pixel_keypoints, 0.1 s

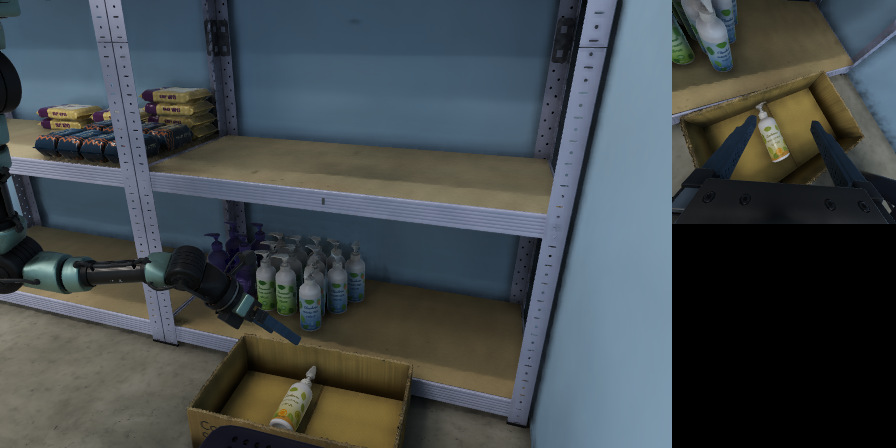R -109 216 923, 60 58 56, 64 7 -76, 80. Camera 780, 0 -92 -39

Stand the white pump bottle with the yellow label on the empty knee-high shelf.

R408623513430666507461681514
